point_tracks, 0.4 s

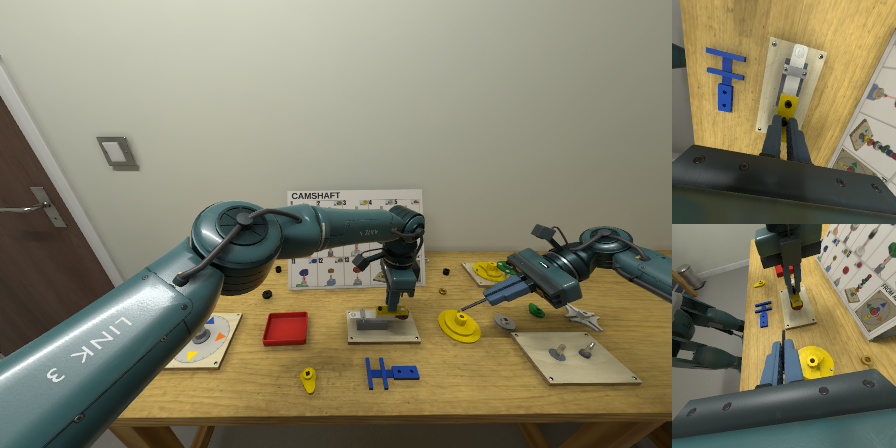R 325 151 465, -82 52 25, -2 -45 89, 4. L 130 185 525, 0 89 46, -1 -46 89, 9. Base. Camera 1312, 0 -89 -46
0: (552.9, 268.8, 0.435)
1: (495.4, 300.3, 0.454)
2: (487.9, 291.5, 0.476)
10: (396.8, 260.4, 0.470)
11: (388.9, 297.4, 0.538)
12: (391.8, 307.0, 0.512)
base: (0.000, 0.000, 0.000)

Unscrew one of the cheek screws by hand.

0: (553.0, 268.8, 0.435)
1: (494.8, 299.5, 0.456)
2: (488.5, 292.2, 0.474)
10: (396.9, 259.7, 0.469)
11: (389.2, 297.2, 0.536)
12: (391.8, 305.9, 0.512)
